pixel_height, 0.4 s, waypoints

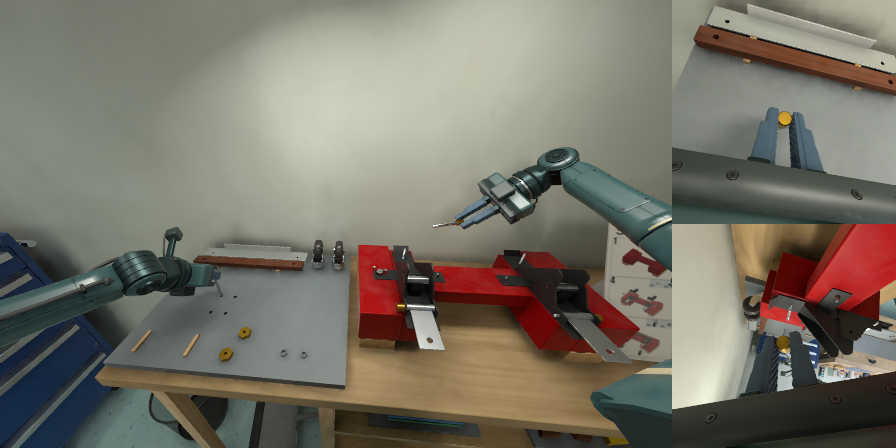R 314 277 477, -75 66 4, 26 36 -89, 14. L -325 417 433, 6 71 71, 100 0 -8, 14. Base. Head -15 31. Camera 520, 0 52 86, 100 0 0

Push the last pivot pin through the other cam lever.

R463219243500500500487 L207271141476467466487 B500500500
